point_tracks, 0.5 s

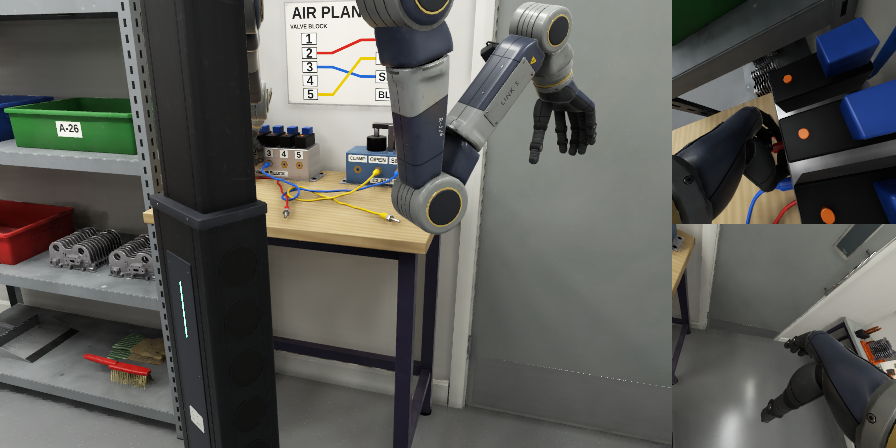R 381 -127 946, 1 94 34, 75 -23 62, 96, tips 15 -12 123, 21 106 124, 4 106 125, -13 107 122, -28 104 102. L -256 -177 1680, 35 83 43, 93 -29 -21, 1, tips 14 -35 105, 18 -59 107, 7 -45 62, -10 -43 56, -22 -42 51. Base. Camera 1276, -1 -94 -34
0: (558.9, 81.1, 0.906)
1: (533.4, 156.1, 0.910)
2: (565.9, 146.4, 0.982)
3: (0.015, -0.012, 0.123)
4: (0.021, 0.106, 0.124)
5: (0.004, 0.106, 0.125)
6: (-0.013, 0.107, 0.122)
7: (-0.028, 0.104, 0.102)
10: (236.9, 132.0, 1.628)
11: (256.5, 165.5, 1.678)
12: (250.3, 167.6, 1.682)
13: (0.014, -0.035, 0.105)
14: (0.018, -0.059, 0.107)
15: (0.007, -0.045, 0.062)
16: (-0.010, -0.043, 0.056)
17: (-0.022, -0.042, 0.051)
base: (0.000, 0.000, 0.000)

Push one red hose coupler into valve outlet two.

0: (558.9, 81.1, 0.905)
1: (533.3, 156.1, 0.909)
2: (565.9, 146.4, 0.981)
10: (236.4, 132.0, 1.624)
11: (255.9, 165.6, 1.673)
12: (250.2, 167.6, 1.678)
13: (0.020, -0.056, 0.092)
14: (0.023, -0.038, 0.092)
16: (-0.010, -0.042, 0.056)
17: (-0.021, -0.042, 0.051)
